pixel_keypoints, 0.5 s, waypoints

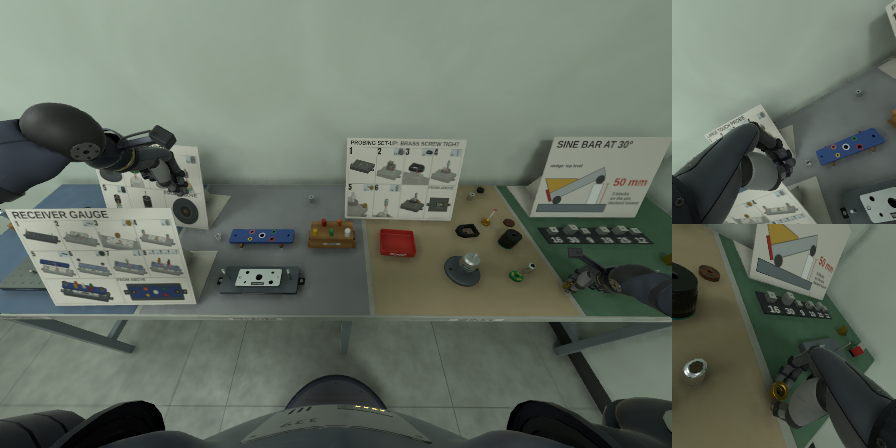R 733 191 697, 0 65 76, 77 -49 41, 21, tips 15 27 124, 24 63 125, 7 62 125, -10 40 65, -21 39 59. L -361 -77 516, 1 64 77, 17 76 -63, 0, tips 15 -45 123, 24 -50 125, 6 -51 125, -10 -43 56, -22 -42 51. Base. Head 0 50. Camera 676, 0 -64 -77

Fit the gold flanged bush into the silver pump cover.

R797536396754575414756567407t501514496i499492498m499493497r500500494l501501496 L309378500t502486494i498508497m500506497r500500500l500500500 B500500500
